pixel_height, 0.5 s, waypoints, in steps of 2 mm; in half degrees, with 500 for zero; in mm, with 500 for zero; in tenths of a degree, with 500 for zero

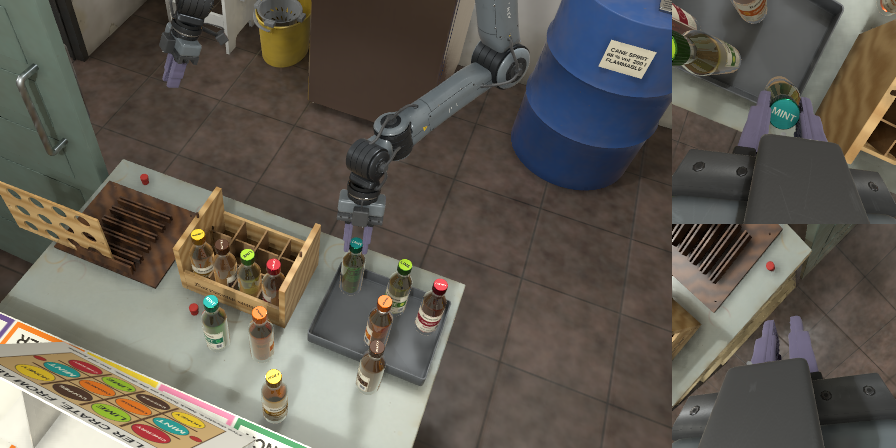R -329 1009 1167, -34 92 -21, -52 0 85, 15. L 112 1107 774, -4 94 -34, -99 0 12, 29. Base. Camera 2134, 5 80 60, 100 -6 0

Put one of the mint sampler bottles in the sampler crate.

R171078562 L351206578500531501490 B500500500
